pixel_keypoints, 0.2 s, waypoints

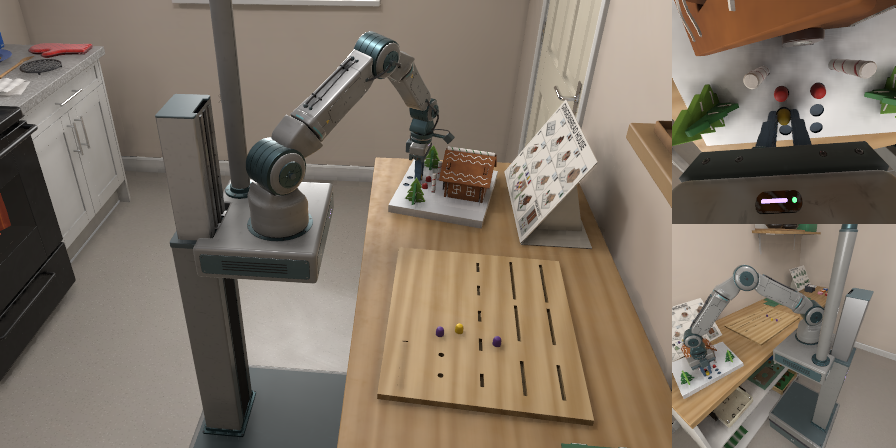R 265 -157 1958, 1 84 55, -35 52 -78, 18. Base. Camera 984, -1 -84 -55

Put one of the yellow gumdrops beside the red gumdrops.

R584375500583423498580429502 B500500500
